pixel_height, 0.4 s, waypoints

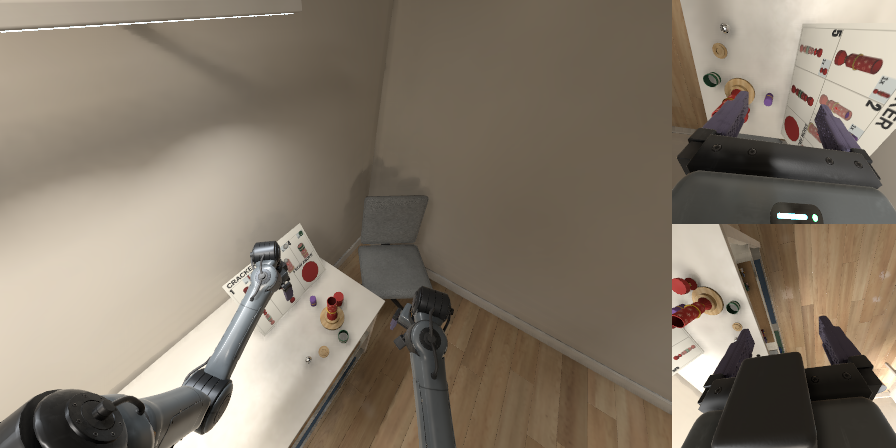R 218 708 229, 0 100 0, 78 0 -62, 94. L -207 746 405, 0 100 0, -78 0 62, 94. Base. Camera 1026, 0 71 70, 100 0 0

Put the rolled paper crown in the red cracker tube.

R409334320500500500500 L279286282500500500500 B581500501
